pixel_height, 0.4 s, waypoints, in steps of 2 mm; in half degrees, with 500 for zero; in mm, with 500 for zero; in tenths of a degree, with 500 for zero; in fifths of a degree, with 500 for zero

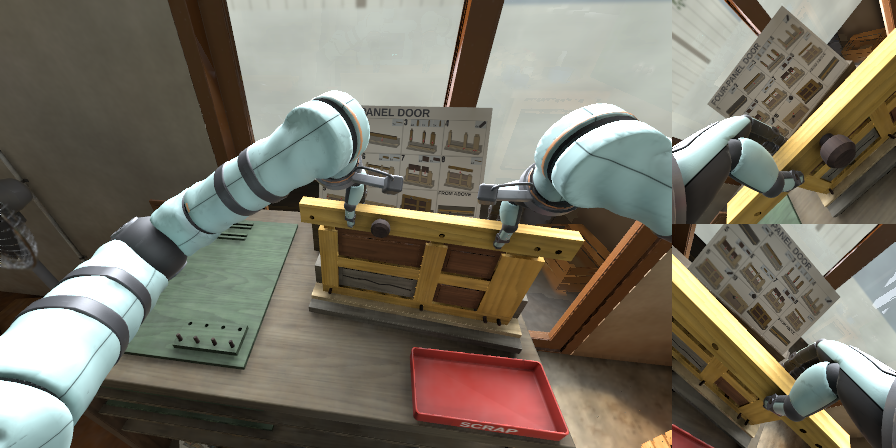R 241 300 343, -1 100 0, 25 0 97, 16, tips 13 23 104, 19 51 105, 5 52 105. L 22 297 398, -1 100 1, -24 0 -97, 16, tips 13 -23 104, 21 -52 105, 5 -52 105. Base. Head 14 36. Camera 1459, -1 62 78, 100 2 0

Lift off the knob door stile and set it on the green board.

R487231580499500499485t502525491i498487496m500489495 L344213580499500499485t502477491i498511496m500511495 B524587499
